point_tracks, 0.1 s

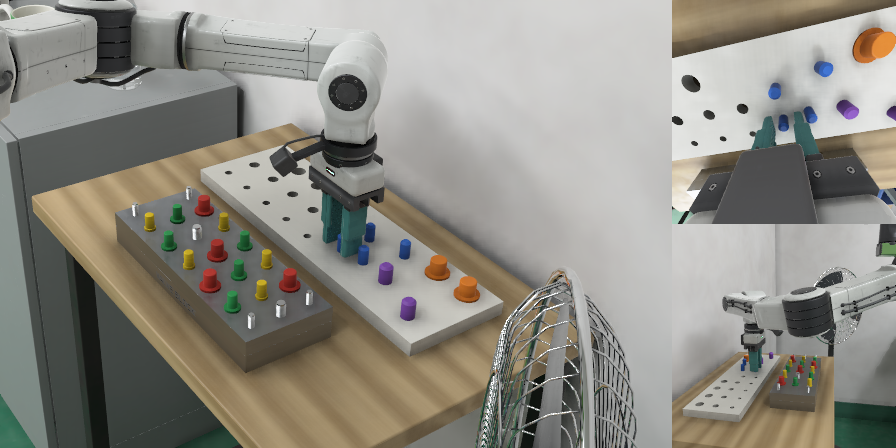R 8 19 1317, -5 84 53, 59 46 -66, 29. Base. Camera 1560, 5 -84 -54
0: (346.6, 156.7, 1.252)
1: (330.2, 229.2, 1.333)
2: (352.5, 246.7, 1.300)
base: (0.000, 0.000, 0.000)

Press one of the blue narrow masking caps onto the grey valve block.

0: (346.7, 156.9, 1.254)
1: (336.8, 234.5, 1.324)
2: (346.0, 241.7, 1.311)
